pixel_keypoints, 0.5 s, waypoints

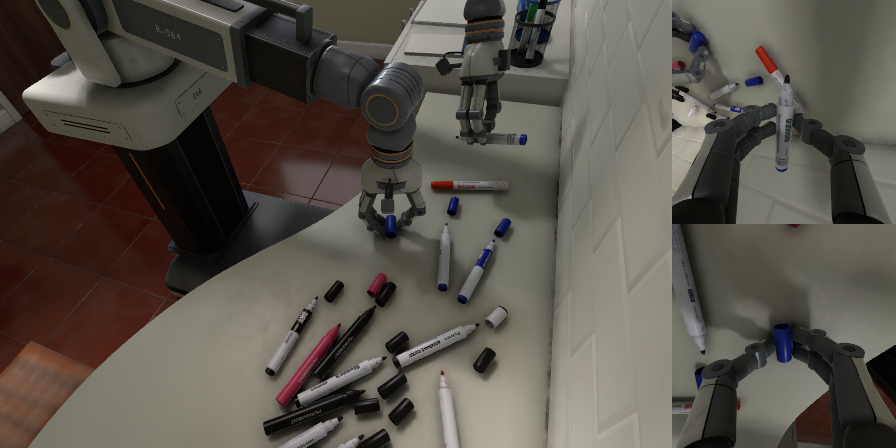R 95 -1 680, 10 66 75, -99 -2 14, 15, tips 0 -17 145, 12 15 146, -12 16 146. L 254 -157 687, 10 93 35, 70 -31 64, 14, tips 0 16 145, 12 -15 146, -12 -15 146. Camera 536, -10 -65 -75

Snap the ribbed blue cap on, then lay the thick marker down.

R554400471560480480548481476t500533480i500473486m500473487 L641269499642379482640380490t500467480i500527486m500527486
